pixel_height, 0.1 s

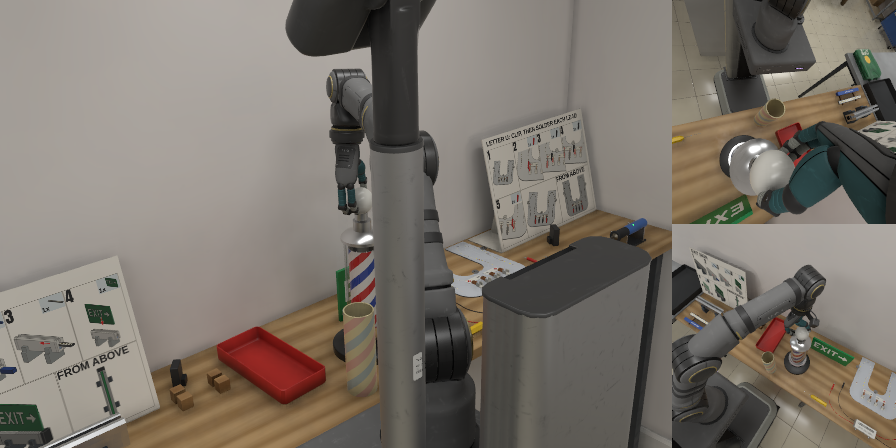R 16 496 1302, 21 87 44, -37 49 -79, 44, tips 12 10 105, 17 67 105, 4 66 105. Base. Camera 831, -2 39 92, 100 6 0

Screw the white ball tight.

R357198335499504499484t504540487i499477495m500491498 B500500500
